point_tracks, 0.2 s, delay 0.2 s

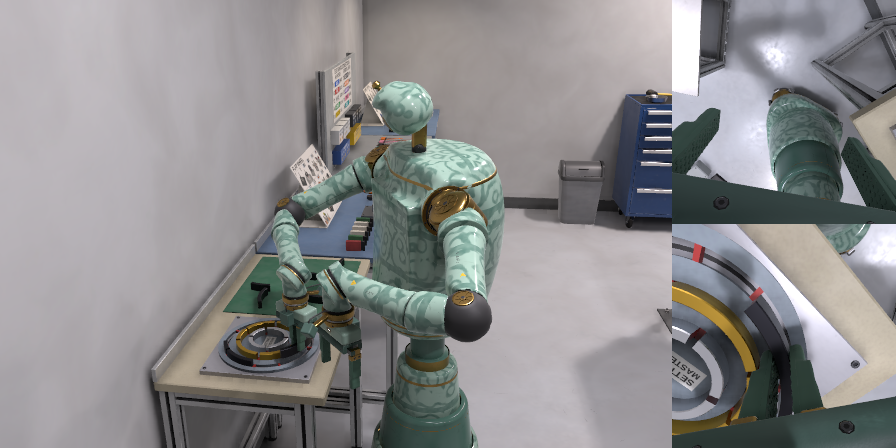R -102 324 1690, 3 93 35, 74 22 -64, 12. L 9 318 1377, 3 94 35, -51 -29 81, 110. Base. Camera 1804, -3 -94 -35
0: (294.9, 303.8, 1.648)
1: (293.0, 341.4, 1.700)
2: (301.4, 345.5, 1.680)
10: (337.4, 319.8, 1.335)
11: (324.1, 354.7, 1.430)
12: (355.0, 382.7, 1.325)
base: (0.000, 0.000, 0.000)

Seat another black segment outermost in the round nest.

0: (295.0, 307.8, 1.652)
1: (294.6, 346.0, 1.701)
2: (299.9, 348.6, 1.688)
10: (337.5, 319.8, 1.335)
11: (324.1, 354.6, 1.430)
12: (355.0, 382.7, 1.325)
